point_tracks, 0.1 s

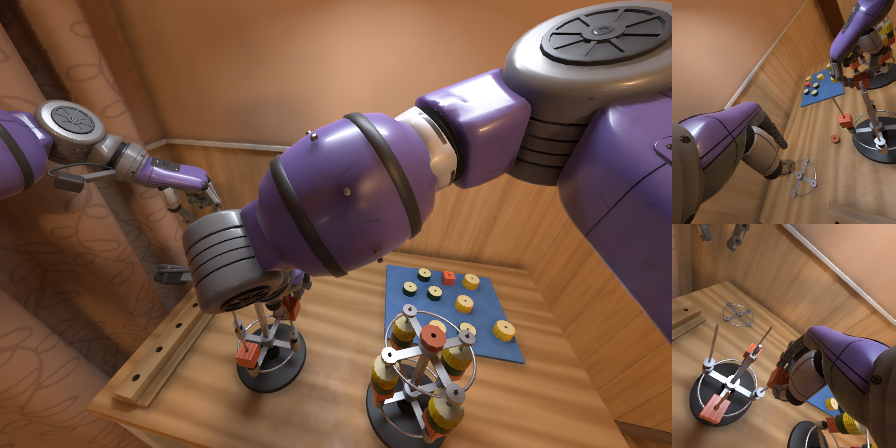R -81 133 409, 0 82 57, 21 -56 81, 24, tips 15 28 124, 24 67 125, 6 67 125, -11 43 56. L -261 -9 493, 10 74 67, -92 32 -22, 10, tips 15 -29 124, 15 -65 125, 7 -43 74, -10 -40 66. Base. Camera 534, 0 -82 -57
0: (276.8, 247.3, 0.341)
1: (281.8, 313.5, 0.392)
2: (291.4, 292.2, 0.427)
3: (0.015, 0.028, 0.124)
4: (0.024, 0.067, 0.125)
5: (0.006, 0.067, 0.125)
6: (-0.011, 0.043, 0.056)
10: (172.8, 165.1, 0.412)
11: (197.4, 220.8, 0.489)
12: (212.7, 216.2, 0.496)
13: (0.015, -0.029, 0.124)
14: (0.015, -0.065, 0.125)
15: (0.007, -0.043, 0.074)
16: (-0.010, -0.040, 0.066)
base: (0.000, 0.000, 0.000)

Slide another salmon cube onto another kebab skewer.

0: (277.4, 250.5, 0.345)
1: (284.0, 312.0, 0.401)
2: (290.2, 297.7, 0.424)
3: (0.015, 0.035, 0.122)
4: (0.023, 0.064, 0.125)
5: (0.006, 0.063, 0.123)
10: (172.6, 165.1, 0.412)
11: (197.3, 220.9, 0.489)
12: (212.6, 216.2, 0.496)
13: (0.015, -0.029, 0.125)
15: (0.006, -0.043, 0.074)
